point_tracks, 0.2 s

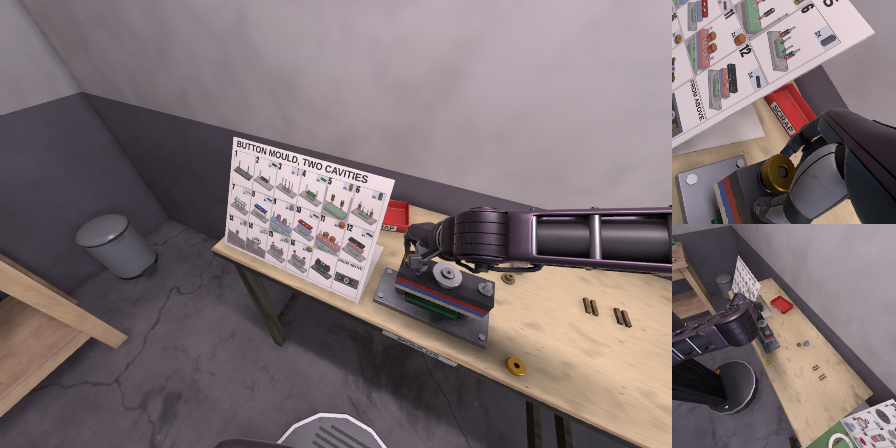R 157 71 503, 0 69 72, -17 -71 68, 27, tips 13 12 105, 13 66 105, 6 36 62, -9 34 55, -18 33 50. Base. Camera 561, 0 -69 -72
0: (427.7, 215.7, 0.417)
1: (416.5, 267.2, 0.487)
2: (407.7, 248.8, 0.519)
3: (0.013, 0.012, 0.105)
4: (0.013, 0.066, 0.105)
5: (0.006, 0.036, 0.062)
6: (-0.009, 0.034, 0.055)
7: (-0.018, 0.033, 0.050)
base: (0.000, 0.000, 0.000)

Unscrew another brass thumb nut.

0: (427.3, 215.6, 0.417)
1: (412.6, 267.2, 0.488)
2: (410.4, 248.7, 0.520)
6: (-0.009, 0.034, 0.056)
